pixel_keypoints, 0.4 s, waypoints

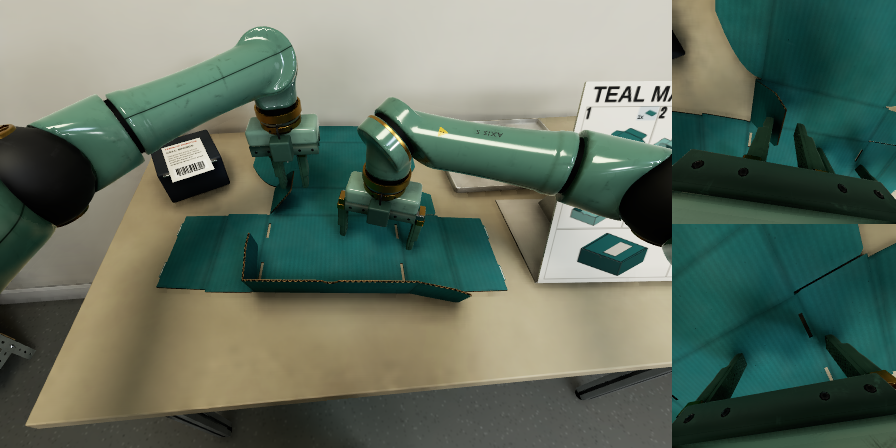R 73 19 559, 0 64 77, 96 20 -17, 110. L -78 -82 577, 7 65 76, 100 -3 -6, 30. Base. Head 0 50. Camera 455, 0 -64 -77

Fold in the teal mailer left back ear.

R547449518504508515576531514 L459369541481447535457449534 B500500500
